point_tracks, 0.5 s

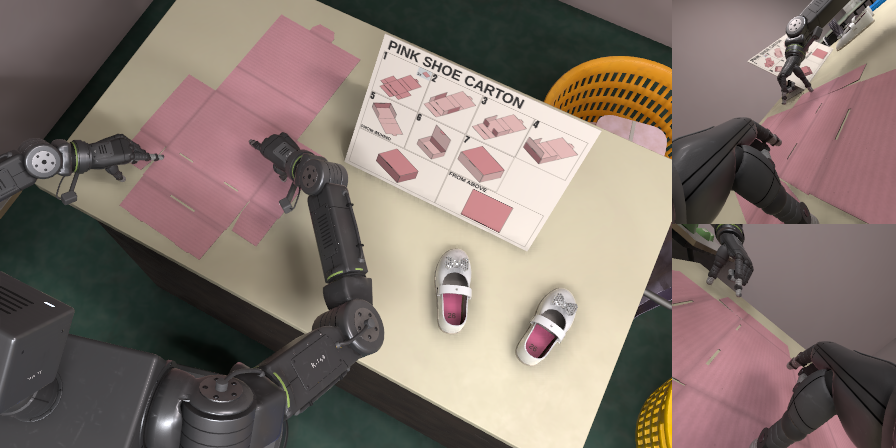R -141 -132 1381, -27 8 96, -65 -75 -12, 60, tips 13 -10 103, 13 89 104, 5 36 62, -8 34 56, -18 33 50. L -402 -117 1374, 35 21 91, -87 44 23, 60, tips 13 10 103, 13 -88 104, 5 -37 62, -8 -33 56, -18 -33 50. Base. Camera 1281, 0 -36 -93
0: (277.4, 148.1, 1.265)
1: (279.6, 173.9, 1.385)
2: (253.9, 144.4, 1.376)
3: (0.013, -0.010, 0.103)
4: (0.013, 0.089, 0.104)
5: (0.005, 0.036, 0.062)
6: (-0.008, 0.034, 0.056)
7: (-0.018, 0.033, 0.050)
10: (100.9, 148.2, 1.265)
11: (124.5, 175.2, 1.384)
12: (155.5, 157.5, 1.365)
13: (0.013, 0.010, 0.103)
14: (0.013, -0.088, 0.104)
15: (0.005, -0.037, 0.062)
16: (-0.008, -0.033, 0.056)
17: (-0.018, -0.033, 0.050)
base: (0.000, 0.000, 0.000)

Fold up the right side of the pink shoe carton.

0: (278.3, 153.8, 1.285)
1: (277.3, 175.2, 1.404)
2: (258.2, 153.3, 1.397)
3: (0.013, 0.004, 0.097)
4: (0.013, 0.076, 0.099)
6: (-0.009, 0.034, 0.056)
7: (-0.018, 0.032, 0.050)
10: (106.7, 155.6, 1.285)
11: (133.2, 179.5, 1.401)
12: (156.3, 166.4, 1.387)
13: (0.013, -0.004, 0.097)
14: (0.013, -0.075, 0.097)
